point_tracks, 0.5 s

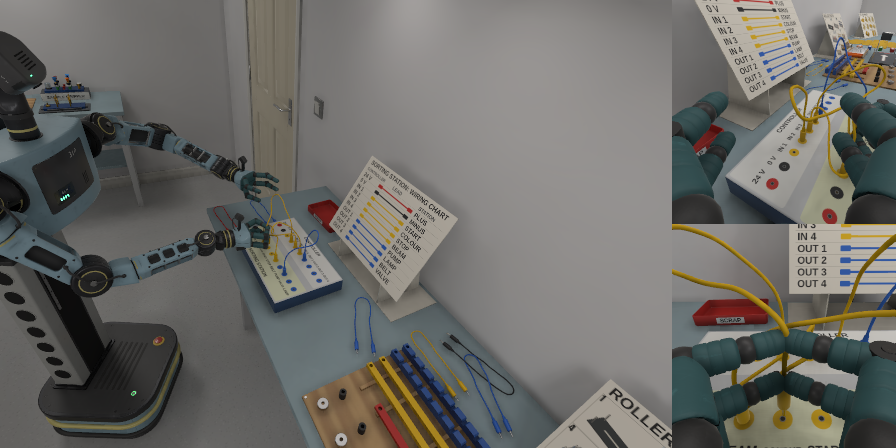R -223 24 1211, 86 -17 49, 49 54 -68, 0, tips 19 -5 108, 19 6 109, -19 6 109, -19 -7 110. L -254 -125 1281, 85 41 -32, -50 46 -73, 84, tips 19 50 131, 19 -50 131, -19 -50 131, -19 50 131. Base. Camera 862, 9 -81 -58
0: (236.0, 236.3, 1.152)
1: (269.5, 228.3, 1.218)
2: (271.6, 231.5, 1.204)
3: (0.019, -0.005, 0.108)
4: (0.019, 0.006, 0.109)
5: (-0.019, 0.006, 0.109)
6: (-0.019, -0.007, 0.110)
10: (240.6, 176.8, 1.320)
11: (256.3, 194.6, 1.243)
12: (274.6, 183.4, 1.320)
13: (0.019, 0.050, 0.131)
14: (0.019, -0.050, 0.131)
15: (-0.019, -0.050, 0.131)
16: (-0.019, 0.050, 0.131)
base: (0.000, 0.000, 0.000)

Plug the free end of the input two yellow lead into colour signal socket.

0: (239.9, 233.1, 1.152)
1: (273.1, 225.3, 1.218)
2: (275.3, 228.6, 1.204)
3: (0.019, 0.001, 0.104)
4: (0.019, -0.005, 0.100)
5: (-0.019, -0.004, 0.101)
6: (-0.019, 0.005, 0.100)
10: (240.8, 176.9, 1.321)
11: (256.5, 194.8, 1.244)
12: (274.8, 183.6, 1.321)
